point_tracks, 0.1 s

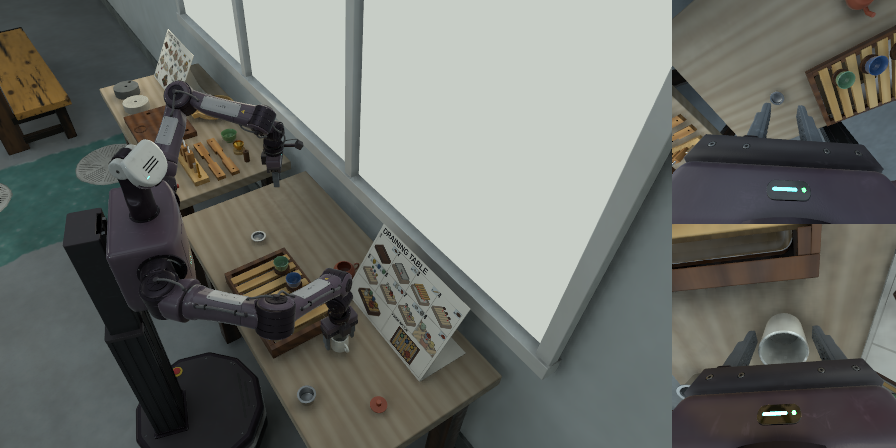R 11 375 1650, 1 73 69, 85 -37 38, 80. L -209 -157 1807, 1 73 69, 0 69 -73, 37. Base. Camera 1440, -1 -73 -69
0: (338.3, 316.4, 1.567)
1: (325.3, 345.7, 1.630)
2: (351.3, 331.7, 1.669)
10: (273.2, 151.1, 1.725)
11: (275.5, 183.9, 1.786)
12: (276.8, 173.9, 1.828)
base: (0.000, 0.000, 0.000)

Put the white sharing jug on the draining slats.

0: (338.4, 316.6, 1.568)
1: (329.4, 343.7, 1.637)
2: (347.5, 333.9, 1.664)
10: (273.2, 151.1, 1.725)
11: (275.5, 183.9, 1.786)
12: (276.9, 174.0, 1.828)
